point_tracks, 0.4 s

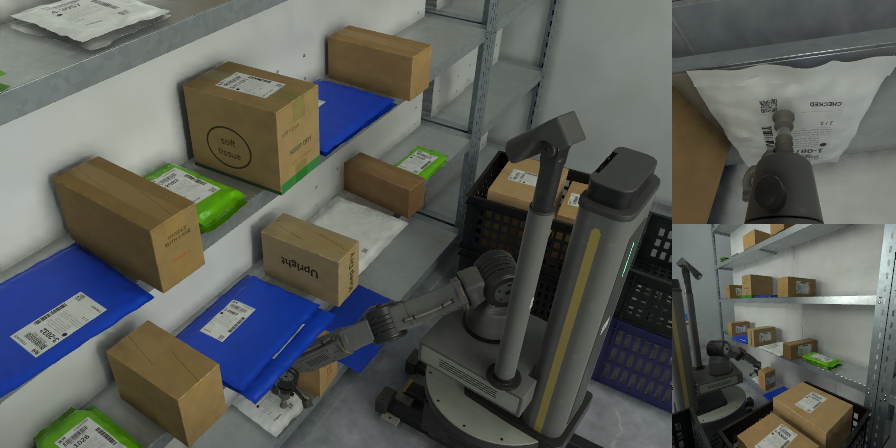R -169 579 2075, -14 76 63, -46 52 -72, 0. Base. Camera 1781, 0 -80 -60
0: (285.6, 381.6, 1.999)
1: (283.8, 402.1, 2.082)
2: (280.5, 406.6, 2.067)
base: (0.000, 0.000, 0.000)

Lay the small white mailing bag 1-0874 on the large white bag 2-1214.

0: (286.6, 378.6, 1.979)
1: (283.4, 398.0, 2.066)
2: (280.3, 402.7, 2.051)
